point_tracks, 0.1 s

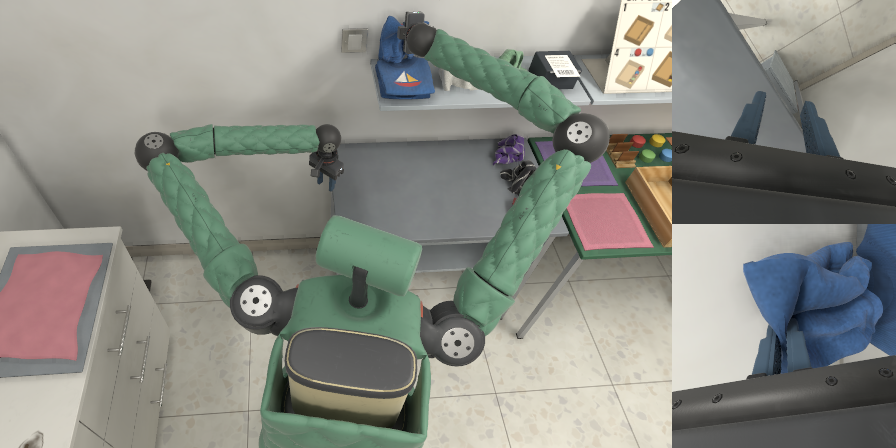R 220 -611 1536, -9 -51 86, 0 86 51, 8. L -35 -137 1691, -3 61 79, -79 -50 35, 40. Base. Camera 2120, 3 -61 -79
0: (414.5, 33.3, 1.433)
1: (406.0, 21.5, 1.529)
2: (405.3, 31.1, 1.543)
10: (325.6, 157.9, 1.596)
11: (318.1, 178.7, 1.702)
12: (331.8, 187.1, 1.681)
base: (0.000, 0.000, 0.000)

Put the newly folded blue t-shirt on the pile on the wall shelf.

0: (415.7, 36.1, 1.424)
1: (407.0, 24.7, 1.520)
2: (406.5, 33.0, 1.533)
10: (325.6, 157.9, 1.596)
11: (318.1, 178.8, 1.701)
12: (331.8, 187.1, 1.680)
